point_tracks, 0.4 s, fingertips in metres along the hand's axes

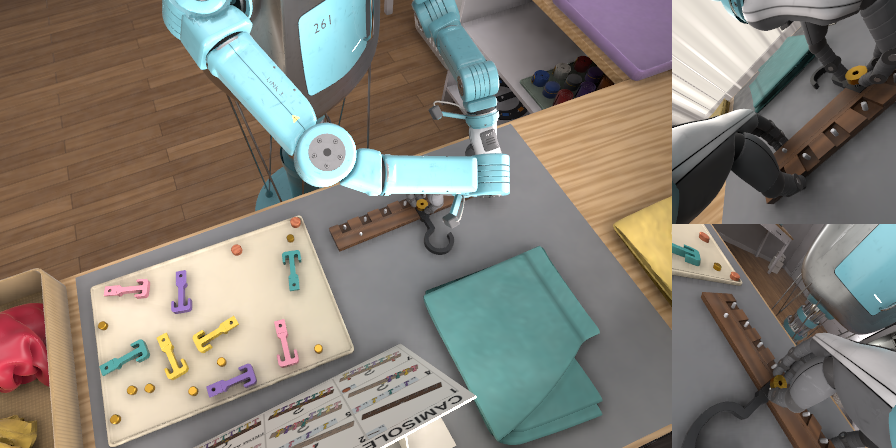R 183 -42 982, 4 49 87, -67 -63 39, 16, tips 15 31 124, 24 62 125, 6 62 125. L 312 -97 1031, 4 49 87, -38 -80 47, 50, tips 16 -15 124, 21 -79 125, 5 -80 125. Base. Camera 880, -5 -49 -87
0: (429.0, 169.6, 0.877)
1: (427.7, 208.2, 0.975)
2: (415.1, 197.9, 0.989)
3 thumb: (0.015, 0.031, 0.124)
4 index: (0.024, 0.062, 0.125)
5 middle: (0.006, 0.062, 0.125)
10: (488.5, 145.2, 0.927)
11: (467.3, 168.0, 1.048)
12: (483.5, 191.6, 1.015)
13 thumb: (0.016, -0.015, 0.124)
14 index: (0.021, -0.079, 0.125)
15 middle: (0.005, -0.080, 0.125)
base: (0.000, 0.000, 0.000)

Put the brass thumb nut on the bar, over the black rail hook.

0: (428.9, 171.0, 0.881)
1: (425.0, 207.2, 0.981)
2: (417.7, 201.1, 0.989)
3 thumb: (0.018, 0.056, 0.115)
4 index: (0.022, 0.049, 0.120)
5 middle: (0.006, 0.052, 0.120)
10: (488.6, 145.2, 0.927)
11: (468.9, 170.4, 1.044)
12: (481.8, 189.1, 1.018)
13 thumb: (0.019, -0.049, 0.115)
14 index: (0.020, -0.056, 0.120)
15 middle: (0.005, -0.068, 0.122)
